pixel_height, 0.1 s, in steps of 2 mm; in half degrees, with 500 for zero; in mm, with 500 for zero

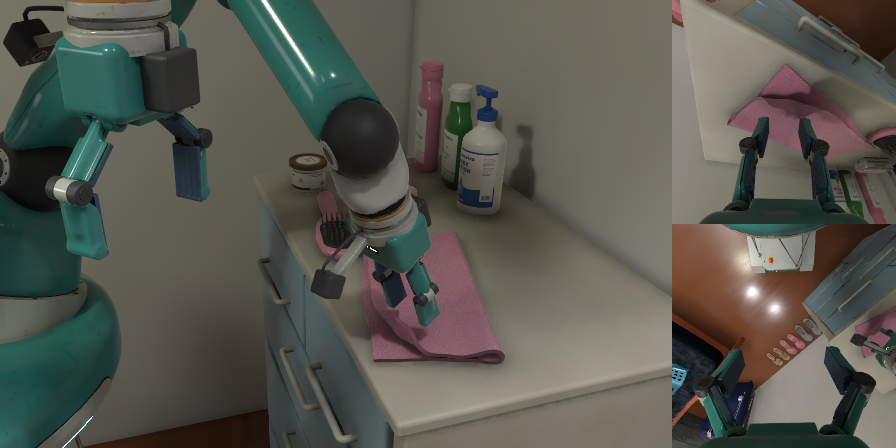R -135 209 438, 0 100 0, 46 0 89, 96. L 88 411 661, 28 92 27, -66 -2 75, 38. Camera 1304, 0 43 90, 100 -1 0

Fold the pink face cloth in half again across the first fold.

L411297451498516504500
